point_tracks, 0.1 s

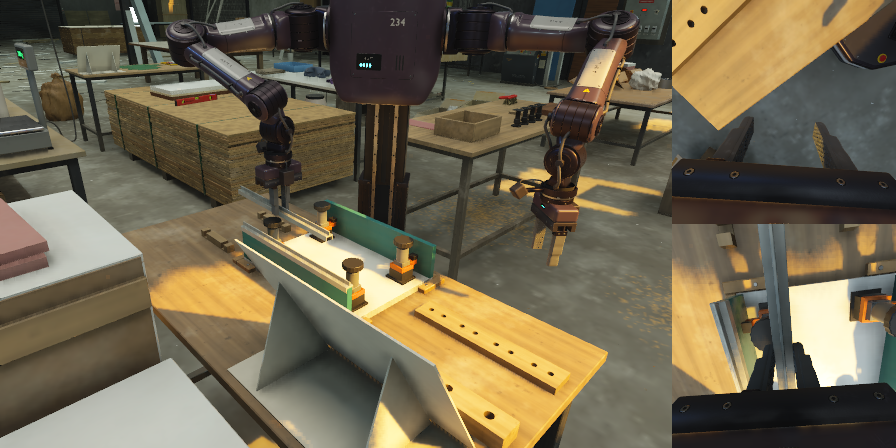R -144 -39 1210, -1 91 41, 76 -26 59, 20. L 452 60 1013, -1 91 41, -2 -41 91, 68. Base. Camera 625, 1 -91 -42
0: (277.5, 163.1, 1.160)
1: (272.7, 209.6, 1.198)
2: (285.7, 205.9, 1.222)
10: (555.1, 199.1, 0.964)
11: (535.5, 241.5, 1.053)
12: (552.7, 260.6, 0.974)
base: (0.000, 0.000, 0.000)

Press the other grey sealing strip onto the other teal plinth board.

0: (295.3, 158.8, 1.192)
1: (293.4, 203.4, 1.236)
2: (299.5, 201.5, 1.248)
10: (555.1, 199.2, 0.964)
11: (535.5, 241.6, 1.054)
12: (552.7, 260.6, 0.974)
